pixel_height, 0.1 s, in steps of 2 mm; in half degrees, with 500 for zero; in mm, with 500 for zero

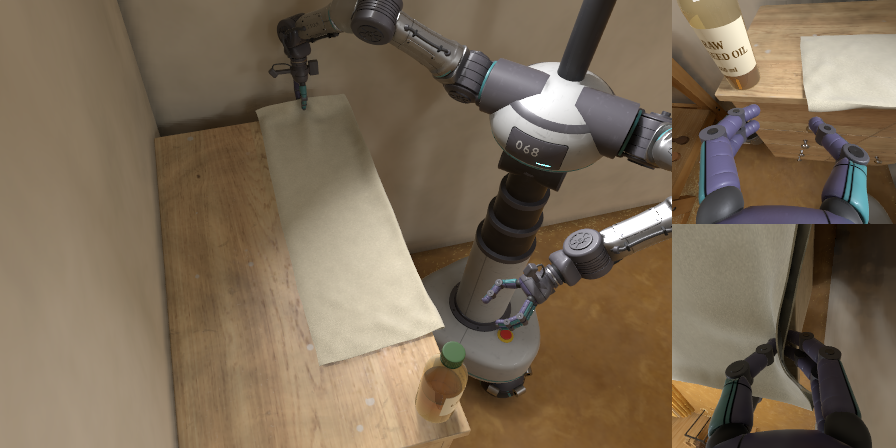R -73 877 1054, 6 97 -24, -24 25 94, 1, tips 0 -8 97, 8 6 97, -8 3 98. L 266 830 475, -80 50 -32, -29 13 95, 40, tips 0 27 96, 8 -25 97, -8 -26 97. Camera 1790, 0 78 62, 100 0 0

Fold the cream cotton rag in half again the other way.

R301095470508500502499t500521488i500485492m500487491 L494310480500500500501t500500500i500500500m500501500
